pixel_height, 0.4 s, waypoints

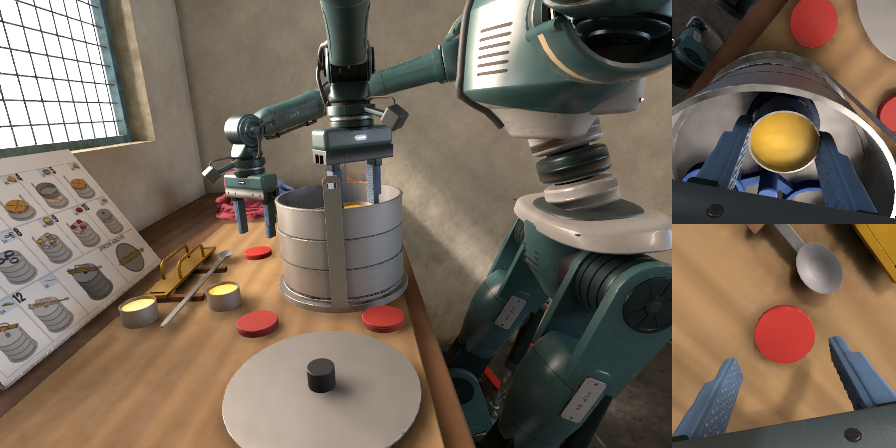R -186 233 802, 0 100 0, -83 0 55, 72. L 22 144 582, 0 100 0, -89 0 -45, 51. Base. Camera 306, -2 28 96, 100 6 0

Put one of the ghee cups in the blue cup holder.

R256228073500500500500 L356214149500500500490
